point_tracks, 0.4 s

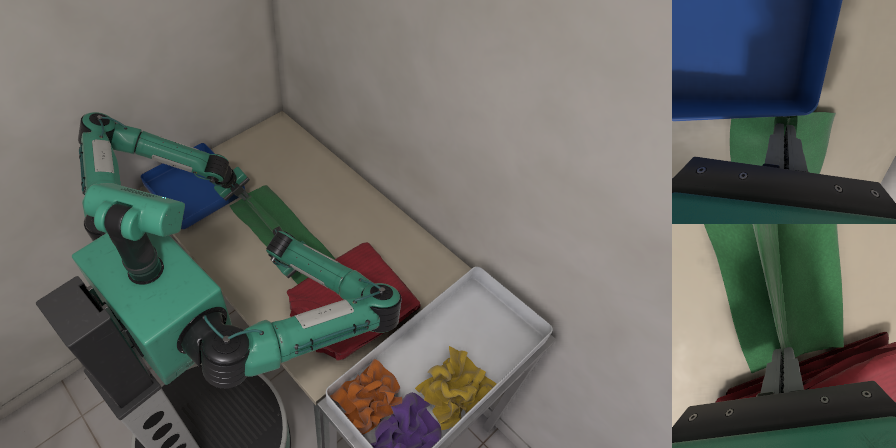R -98 146 1793, 28 39 88, 75 -66 5, 2. L -330 -102 1988, 29 38 88, 74 -67 4, 3. Base. Camera 1543, 0 -61 -79
0: (291.5, 255.8, 1.687)
1: (302.0, 270.5, 1.792)
2: (307.2, 265.9, 1.793)
10: (227.6, 179.5, 1.882)
11: (245.4, 192.5, 1.988)
12: (240.7, 196.7, 1.987)
base: (0.000, 0.000, 0.000)

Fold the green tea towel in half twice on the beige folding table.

0: (290.0, 259.0, 1.695)
1: (301.4, 272.5, 1.801)
2: (305.9, 268.4, 1.801)
10: (224.1, 184.4, 1.884)
11: (242.9, 196.0, 1.990)
12: (237.7, 200.8, 1.990)
